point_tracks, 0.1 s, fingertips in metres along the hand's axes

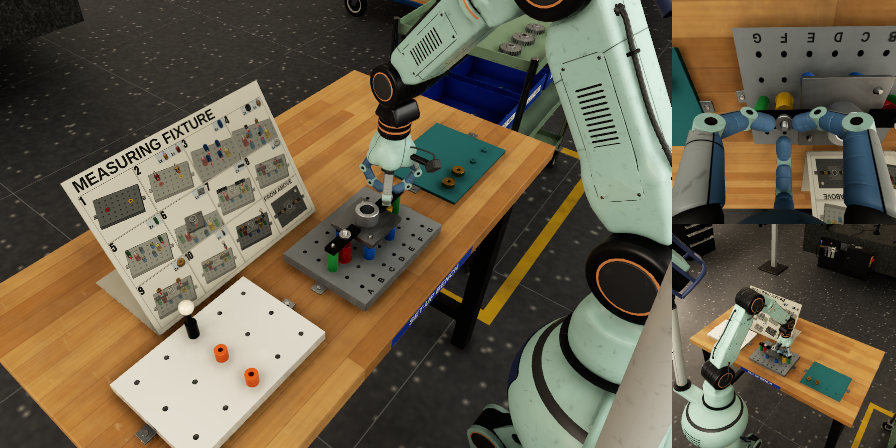R 104 -59 1067, -1 73 69, -93 24 -27, 22, tips 0 -19 132, 17 9 132, -16 9 132. Base. Camera 1619, 1 -73 -69
0: (391.5, 144.0, 0.984)
1: (396.0, 191.2, 1.072)
2: (377.2, 195.9, 1.061)
3 thumb: (0.000, -0.019, 0.132)
4 index: (0.017, 0.009, 0.132)
5 middle: (-0.016, 0.009, 0.132)
base: (0.000, 0.000, 0.000)

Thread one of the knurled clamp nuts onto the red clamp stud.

0: (392.1, 138.6, 0.976)
1: (399.3, 185.9, 1.065)
2: (374.7, 192.0, 1.051)
3 thumb: (0.000, -0.025, 0.132)
4 index: (0.022, 0.012, 0.132)
5 middle: (-0.022, 0.013, 0.133)
